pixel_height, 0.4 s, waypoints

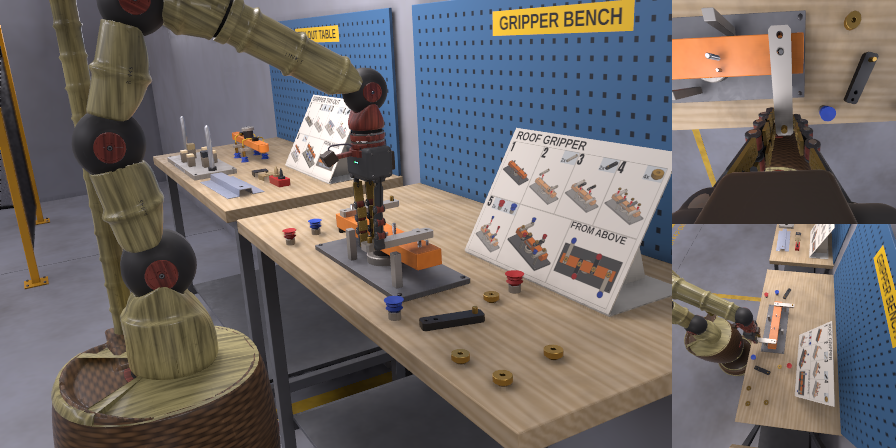R 40 395 1202, -1 100 0, 42 0 -91, 27. Base. Camera 521, -2 29 96, 100 8 0

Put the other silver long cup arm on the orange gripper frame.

R373239121500500500488 B500500500
